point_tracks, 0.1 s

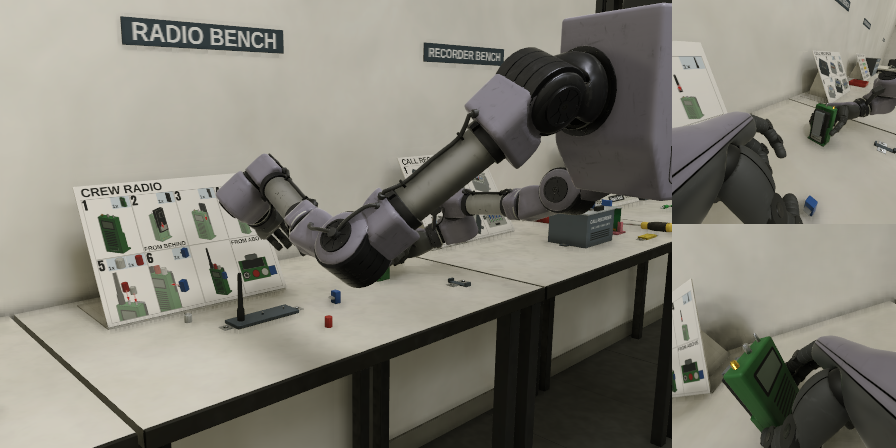R 108 90 1568, -70 59 -40, -59 -16 79, 54, tips 15 13 124, 24 82 126, 5 82 125, -12 43 55, -28 40 51. L -58 52 1328, 63 72 29, 13 27 -95, 26, tips 16 -18 109, 23 -75 110, 5 -44 74, -11 -40 66, -27 -38 59. Base. Camera 1229, -1 -98 -19
0: (409.8, 230.3, 1.616)
1: (388.2, 262.1, 1.539)
2: (369.1, 256.1, 1.597)
3: (0.015, 0.013, 0.124)
4: (0.024, 0.082, 0.126)
5: (0.005, 0.082, 0.125)
6: (-0.012, 0.043, 0.055)
7: (-0.028, 0.040, 0.051)
10: (270.0, 206.3, 1.293)
11: (308.4, 251.1, 1.306)
12: (306.4, 244.3, 1.350)
13: (0.016, -0.018, 0.109)
14: (0.023, -0.075, 0.110)
15: (0.005, -0.044, 0.074)
16: (-0.011, -0.040, 0.066)
17: (-0.027, -0.038, 0.059)
base: (0.000, 0.000, 0.000)

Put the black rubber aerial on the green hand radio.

0: (409.8, 230.9, 1.615)
1: (386.3, 262.1, 1.544)
2: (371.0, 257.3, 1.590)
3: (0.017, 0.047, 0.116)
4: (0.025, 0.066, 0.124)
5: (0.004, 0.064, 0.121)
10: (256.8, 199.6, 1.250)
11: (282.7, 255.1, 1.259)
12: (284.6, 247.5, 1.303)
13: (0.015, -0.018, 0.109)
14: (0.024, -0.074, 0.110)
